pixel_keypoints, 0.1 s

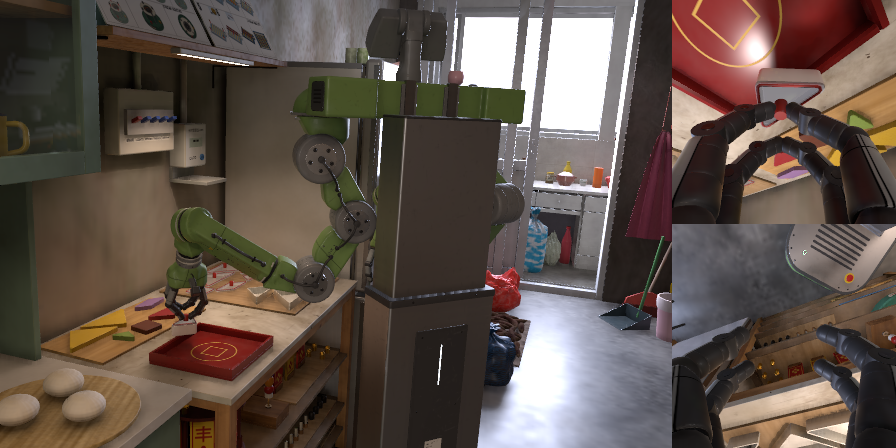R 142 159 1792, -5 98 20, -60 13 -79, 60, tips 18 -38 147, 18 37 147, -18 37 147, -18 -38 147. L -379 215 1462, -21 84 50, -90 4 -44, 5, tips 18 7 145, 18 -14 145, -18 -5 145, -18 4 145. Base. Camera 616, 5 -98 -20

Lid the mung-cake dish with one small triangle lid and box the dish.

R548519500553573502537580498t500500500i500500500m500500500r500500500 L365574491357634492364632490t500472482i500543470m500540468r500461468 B500500500
